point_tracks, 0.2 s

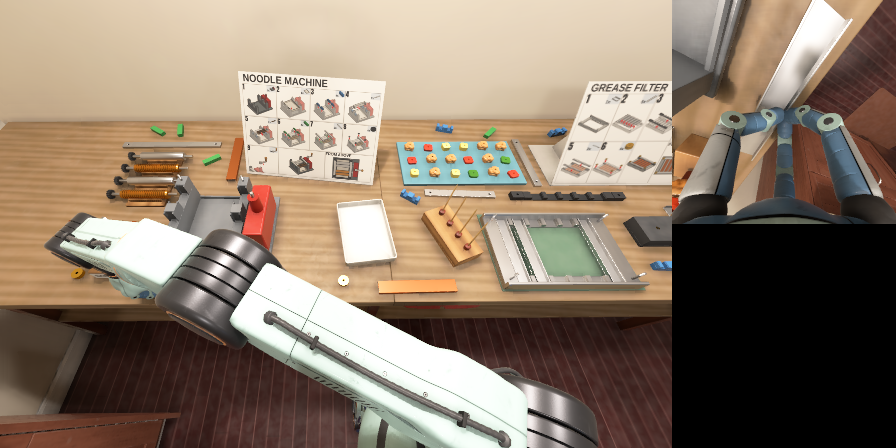R -427 164 685, 0 54 84, 1 84 -54, 0, tips 0 -8 143, 5 4 143, -5 4 143. Base. Head 0 57. Camera 696, 0 -54 -84
0: (131.3, 270.3, 0.584)
1: (162.5, 285.6, 0.690)
2: (159.9, 293.5, 0.679)
3: (0.000, -0.008, 0.143)
4: (0.005, 0.004, 0.143)
5: (-0.005, 0.004, 0.143)
base: (0.000, 0.000, 0.000)
head: (0.001, 1.002)

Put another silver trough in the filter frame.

0: (120.8, 263.5, 0.555)
1: (157.6, 273.6, 0.671)
2: (149.6, 296.2, 0.641)
3: (0.000, 0.017, 0.124)
4: (-0.026, -0.015, 0.110)
5: (0.026, -0.015, 0.111)
